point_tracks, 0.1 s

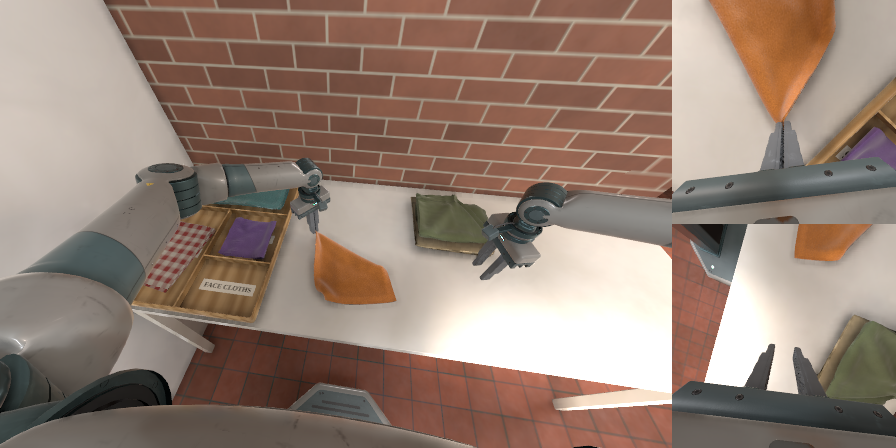R 411 127 683, 0 64 77, -10 -76 64, 34. L -82 18 903, 0 64 77, -77 50 -41, 3. Base. Head 8 50. Camera 1577, 0 -64 -77
0: (503.9, 243.5, 0.590)
1: (485.9, 276.7, 0.665)
2: (476.6, 259.8, 0.700)
10: (310.3, 205.4, 0.811)
11: (310.5, 229.4, 0.899)
12: (315.4, 226.3, 0.908)
base: (0.000, 0.000, 0.000)
head: (0.138, 0.872)

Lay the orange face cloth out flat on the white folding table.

0: (503.8, 243.5, 0.590)
1: (485.8, 276.8, 0.665)
2: (476.5, 259.8, 0.699)
10: (314.4, 205.5, 0.811)
11: (314.5, 229.2, 0.899)
12: (318.8, 226.5, 0.907)
base: (-0.001, 0.009, 0.000)
